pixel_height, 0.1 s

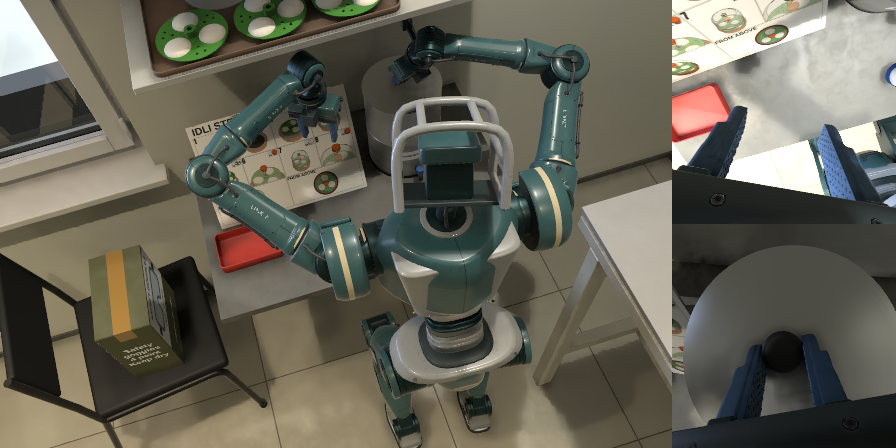R 35 1191 1164, -28 86 42, 83 0 56, 31. L -167 1170 981, 0 100 0, 96 0 -28, 60. Base. Camera 1491, -9 84 53, 99 11 0

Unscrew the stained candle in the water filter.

R402069320500500500469 L319133321 B500500500
